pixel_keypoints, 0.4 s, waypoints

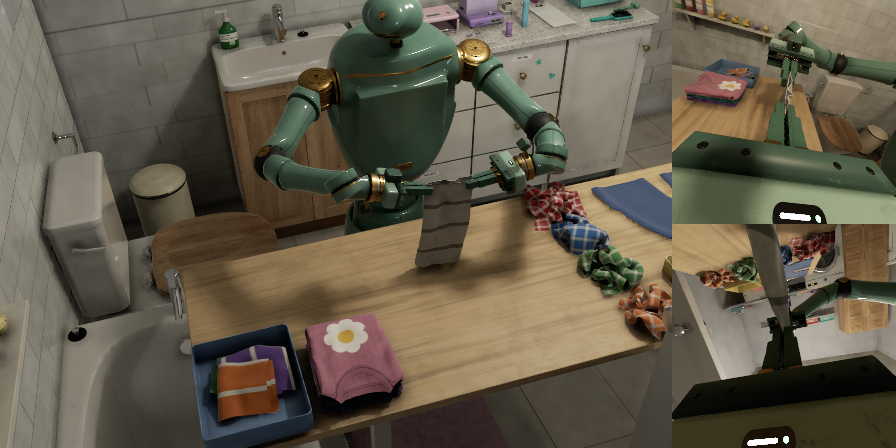R 220 -84 1679, 96 2 27, -21 -59 78, 3. L 327 -99 1691, -96 29 -4, -21 -59 78, 3. Base. Camera 1243, -7 -78 -62

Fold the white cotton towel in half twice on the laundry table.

R543443500590452498588441502 L678416500629432501635443498 B500500500
